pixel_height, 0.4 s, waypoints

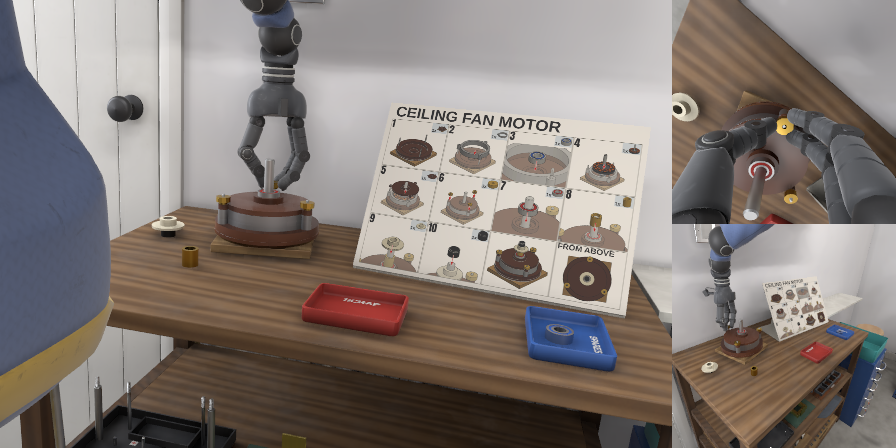R -102 244 1205, 0 100 0, 94 0 34, 12, tips 0 -21 176, 15 14 178, -15 14 178. Base. Camera 350, 2 26 96, 100 -7 0

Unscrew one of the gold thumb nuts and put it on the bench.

R274171116500500500488t500508497i500495498m500493498
